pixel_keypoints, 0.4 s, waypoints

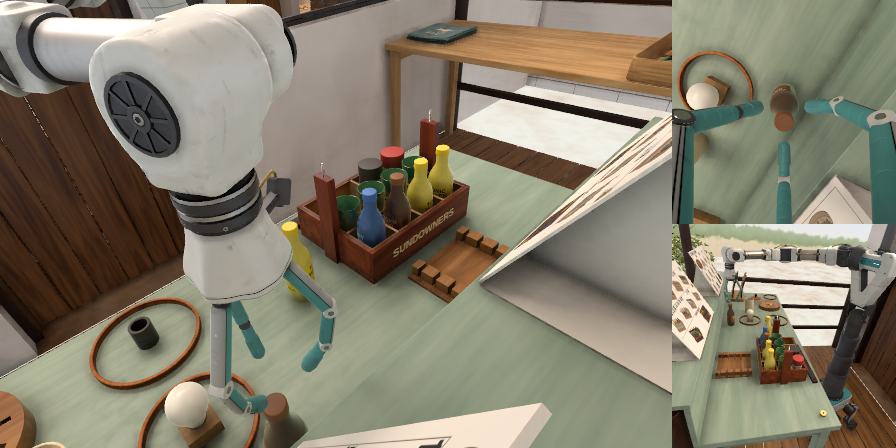R -64 151 413, 9 79 61, 65 41 -63, 53, tips 0 -33 200, 29 16 200, -29 17 199. Base. Camera 566, -9 -79 -60

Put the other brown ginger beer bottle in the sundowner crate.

R414665529422739517458806525t500499500i500500500m499500500 B500500500
